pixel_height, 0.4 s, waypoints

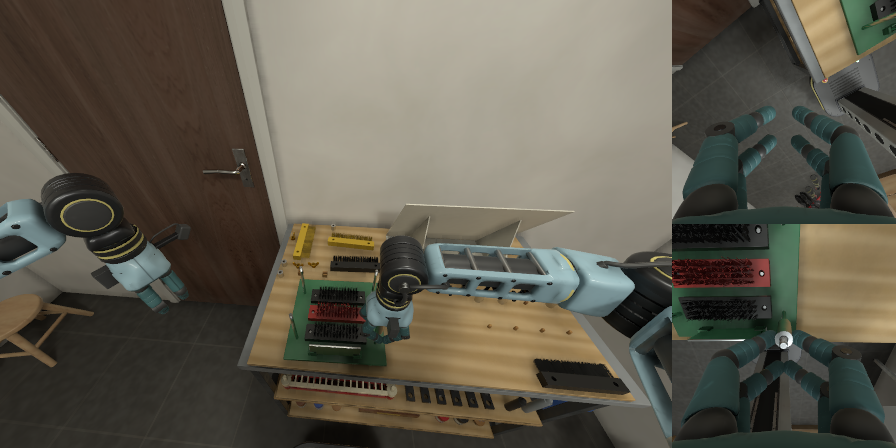R 99 488 209, 0 100 -1, 100 0 -6, 12, tips 18 -14 131, 19 14 130, -19 6 128, -19 -7 128. L -325 394 234, 0 100 0, 81 0 -59, 16, tips 19 16 131, 19 -16 131, -19 -16 131, -19 16 131. Base. Head 4 41. Camera 627, 0 66 75, 100 0 0

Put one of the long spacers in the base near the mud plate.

R378340077501500500488t500508498i500487495m500496498r500504498 L168295233500500500501t500501499i500500500m500500500r500501500 B500500500
